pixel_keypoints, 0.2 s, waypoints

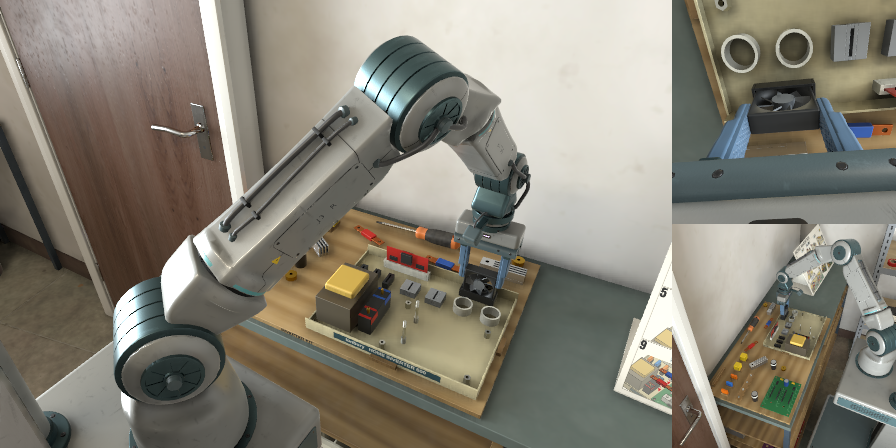R 274 96 953, 3 82 57, -86 -27 43, 59. Base. Camera 702, -2 -82 -57

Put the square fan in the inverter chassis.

R652500504661586506625570501 B500500500
